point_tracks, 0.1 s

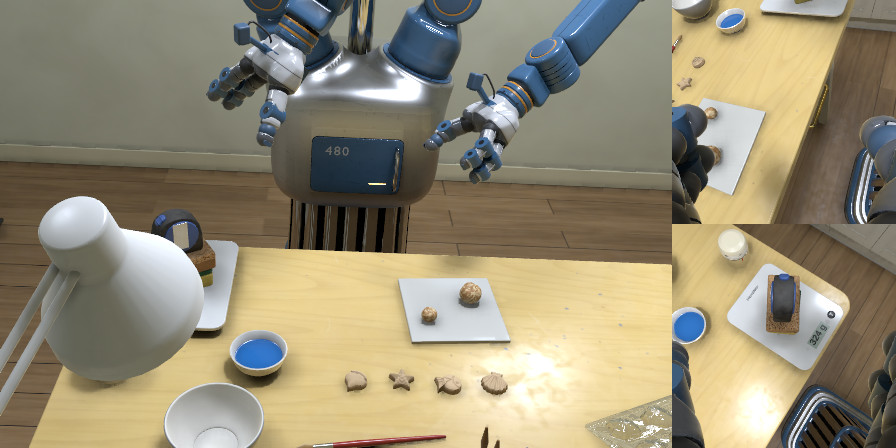R -130 -160 1062, -57 81 16, -51 -50 70, 115, tips 0 -72 115, 16 70 117, -15 70 117. L 195 -116 1208, -74 66 -6, -42 -40 82, 95, tips 0 60 116, 15 -56 118, -16 -59 118. Camera 754, 5 -83 -56
0: (291.3, 40.4, 1.043)
1: (265.5, 130.7, 1.015)
2: (225.4, 93.6, 1.109)
3: (0.000, -0.072, 0.115)
4: (0.016, 0.070, 0.117)
5: (-0.015, 0.070, 0.117)
10: (508.3, 103.6, 1.215)
11: (435.7, 141.0, 1.255)
12: (474.5, 163.7, 1.161)
13: (0.000, 0.060, 0.116)
14: (0.015, -0.056, 0.118)
15: (-0.016, -0.059, 0.118)

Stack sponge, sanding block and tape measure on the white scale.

done
